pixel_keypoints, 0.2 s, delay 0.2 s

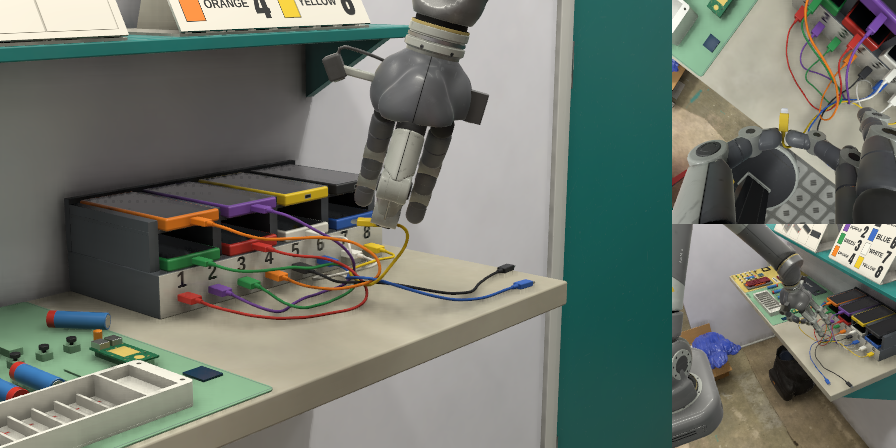R 50 -4 1105, -26 93 24, 11 -22 97, 4, tips 0 -15 159, 30 103 173, 0 12 160, -30 98 175. Camera 352, -1 -98 -22

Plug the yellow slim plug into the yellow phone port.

R573311559542468572552465564t500513492i500495503m500481488r500496502
